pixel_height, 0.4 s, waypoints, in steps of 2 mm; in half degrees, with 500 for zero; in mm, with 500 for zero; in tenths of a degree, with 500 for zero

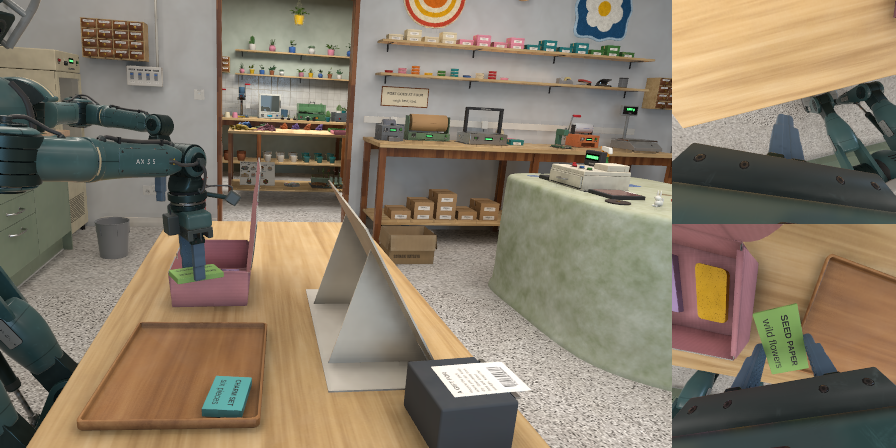R -257 333 911, 5 100 4, 58 0 -81, 53. L -500 312 1450, 2 100 -10, -29 -9 -95, 0. Base. Camera 1244, 1 24 97, 100 -5 0

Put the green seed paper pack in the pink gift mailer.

R206243456500536499491 L160196466500500500500 B500500500
